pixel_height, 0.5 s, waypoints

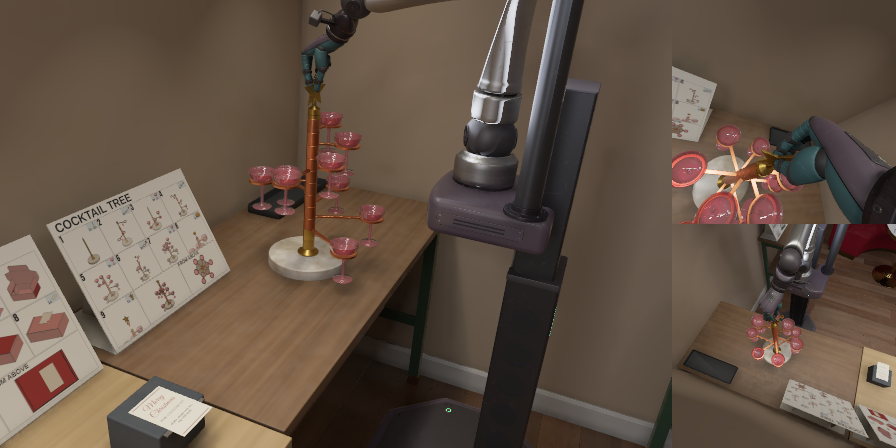R -37 281 1471, 0 100 0, -70 0 72, 0, tips 15 39 124, 24 51 126, 7 53 125, -10 43 56, -22 42 51. Base. Camera 775, 2 41 91, 100 -6 0

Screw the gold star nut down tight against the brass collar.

R314085494500543500500t506532484i495485493m498483490r500499500l501500500 B500500500
